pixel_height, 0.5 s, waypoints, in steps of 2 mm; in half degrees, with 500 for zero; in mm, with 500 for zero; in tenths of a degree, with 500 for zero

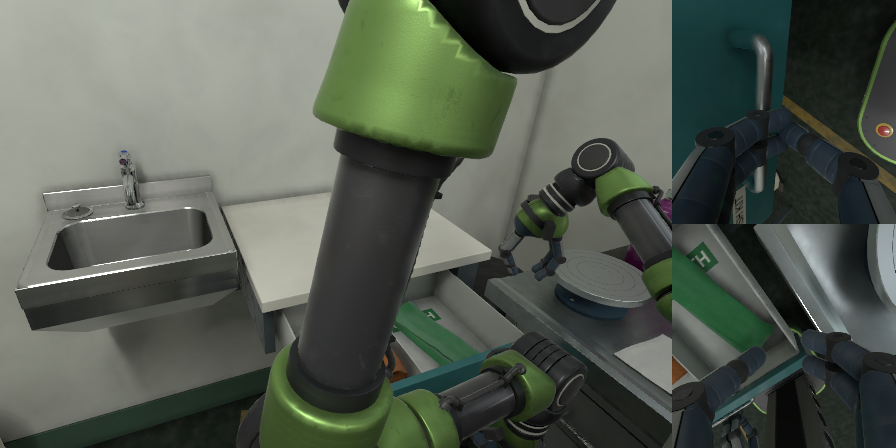R 391 436 677, 5 99 10, 99 -4 -10, 28, tips 0 -24 146, 12 22 146, -12 22 146. L 246 616 466, -26 76 59, 30 65 -70, 0, tips 0 5 145, 12 -3 146, -12 -3 146. Base. Camera 1337, 2 46 89, 100 -4 0

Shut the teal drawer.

R525268451500500500501t500500499i500500500m500500500 L399339360500500500500t500497499i500501500m500500500 B500500500
